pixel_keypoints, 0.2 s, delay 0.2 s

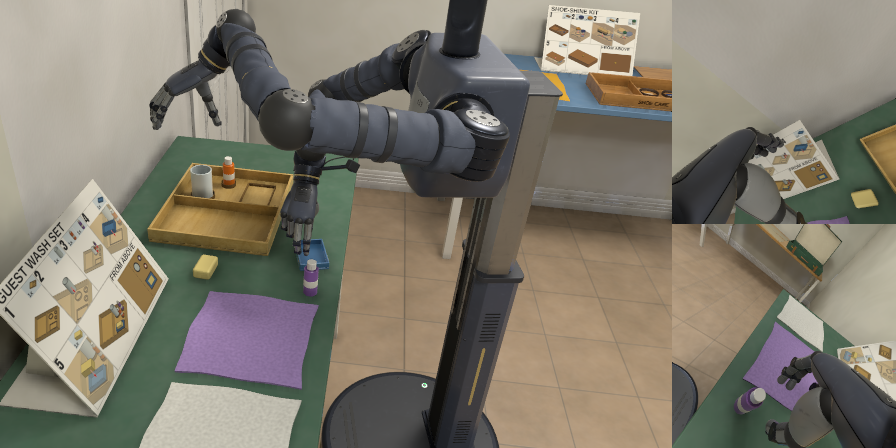R -71 42 1463, -6 84 55, -18 53 -83, 48, tips 15 16 124, 24 78 125, 6 78 125, -10 41 66, -21 39 59. L -305 -214 1298, -6 84 55, 99 0 11, 96, tips 15 12 123, 21 -106 124, 4 -106 125, -13 -107 122, -28 -104 102. Base. Camera 975, 6 -84 -54

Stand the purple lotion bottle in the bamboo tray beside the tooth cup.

R472458501473514499468535503t500500500i500500500r500500499l500500500 L352257502384342501327341501 B499500500
